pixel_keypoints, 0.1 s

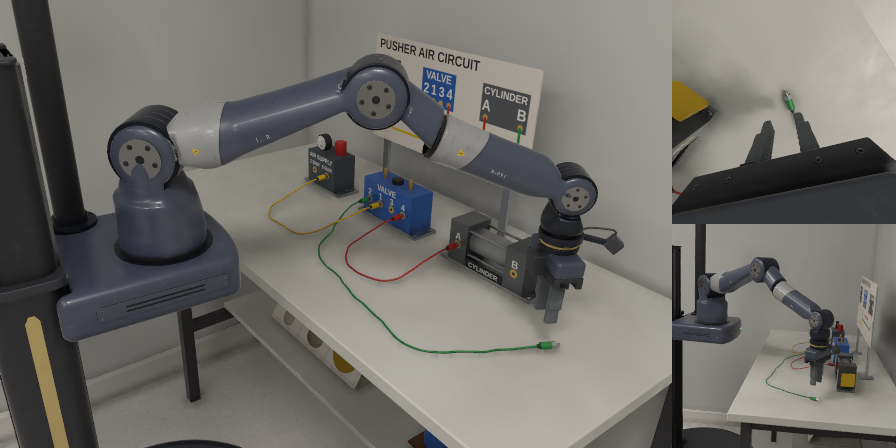R 359 146 1095, -2 90 44, 11 44 -89, 31. Base. Camera 1460, 1 -90 -44

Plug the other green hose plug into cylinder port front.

R723549496705628496717654496 B500500500
